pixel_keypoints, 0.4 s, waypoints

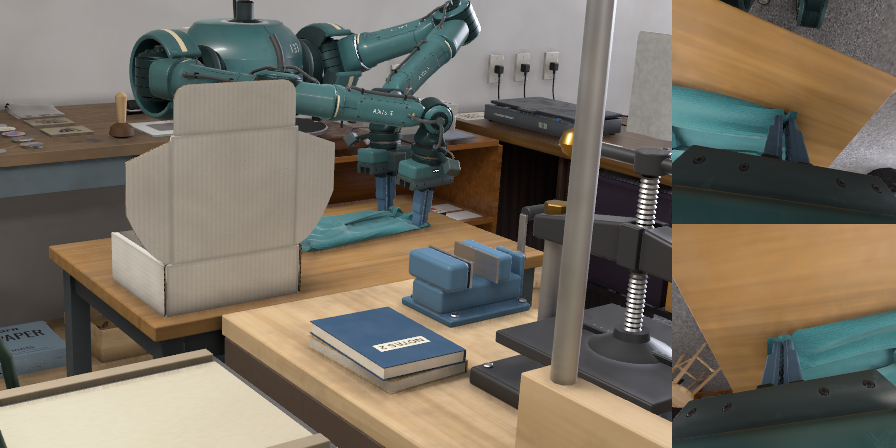R 165 -10 2075, -9 93 35, -76 16 -63, 3. L 101 -36 2155, 2 98 20, 77 -14 63, 6. Base. Camera 561, 4 -96 -27

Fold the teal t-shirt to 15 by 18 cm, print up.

R587390494585476496574479494 L545372495549459494542461496 B500500500
